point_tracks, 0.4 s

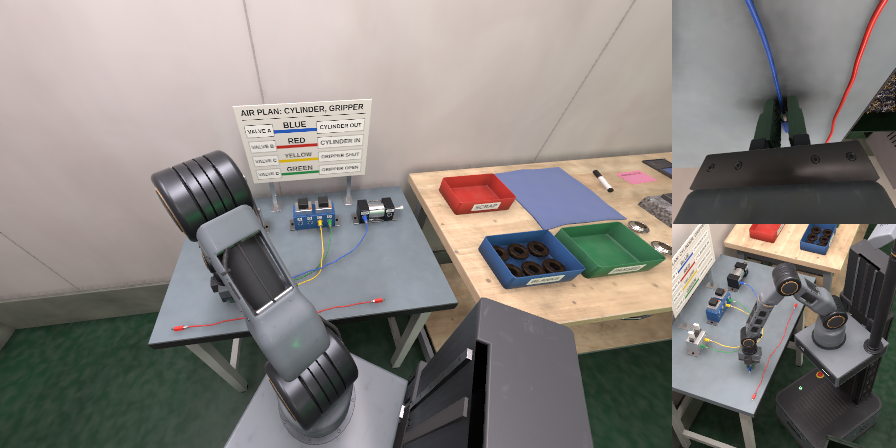R -299 212 773, -7 71 70, 31 68 -67, 13. Base. Head -65 46. Camera 722, 0 -70 -72
0: (225.8, 270.5, 0.690)
1: (234.7, 289.4, 0.784)
2: (235.3, 298.8, 0.763)
base: (0.000, 0.000, 0.000)
head: (-1.138, 0.799)

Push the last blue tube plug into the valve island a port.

0: (228.8, 256.7, 0.673)
1: (238.2, 278.6, 0.765)
2: (237.0, 284.6, 0.751)
